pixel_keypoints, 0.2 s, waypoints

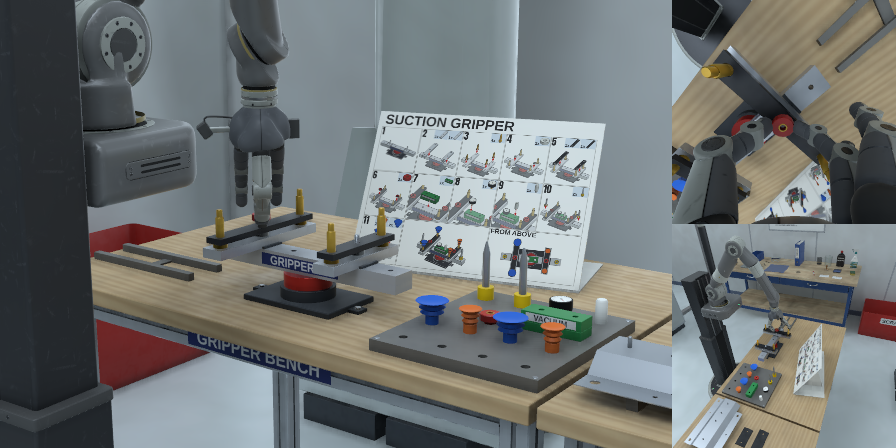R -125 -25 1869, 0 96 27, -11 -27 96, 25, tips 0 -27 176, 30 94 176, 0 22 177, -30 95 176. Base. Camera 555, -1 -97 -24

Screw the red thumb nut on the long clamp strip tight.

R424371500425481504424474497t500499500i500501500m500501500r500501499 B500500500
